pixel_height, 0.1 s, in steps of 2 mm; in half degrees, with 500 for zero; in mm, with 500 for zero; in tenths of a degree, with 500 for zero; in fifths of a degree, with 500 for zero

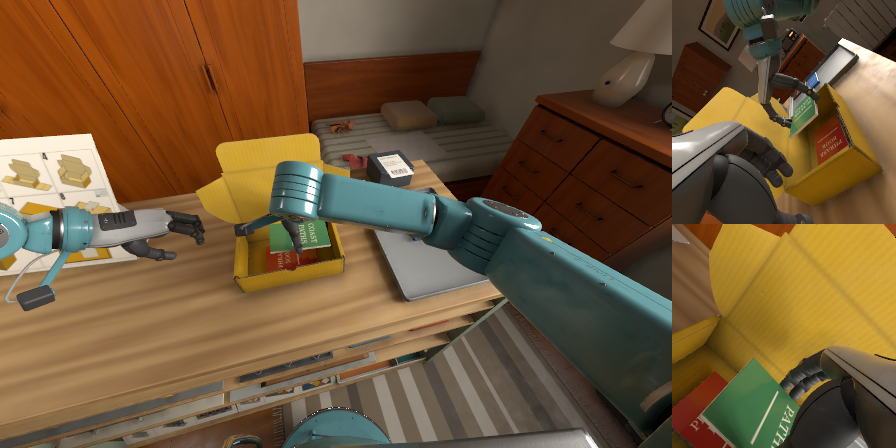R -89 403 337, 1 100 -1, -23 1 97, 76, tips 15 1 125, 21 92 126, 4 91 126. L -295 369 272, 12 95 28, -82 25 -51, 42, tips 15 -18 124, 21 -75 125, 4 -75 125. Base. Head -4 48. Camera 1332, 0 74 67, 100 0 0

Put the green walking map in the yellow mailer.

R286240448501501500485t500507501i500496500m500496500 L183246481500500500501t500500500i500500500m500500500
